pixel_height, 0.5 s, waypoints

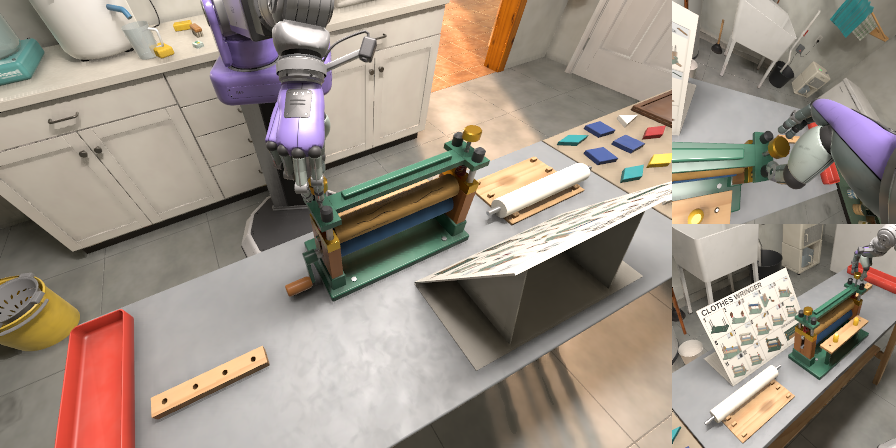R -51 306 349, 0 100 1, -12 1 -99, 46, tips 15 17 122, 23 78 123, 7 78 123, -9 31 78, -18 32 70. Base. Camera 586, -6 76 65, 100 7 0

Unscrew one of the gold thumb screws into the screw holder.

R316180280500571500501t500500500i500500500m500501500r500500499l500501500
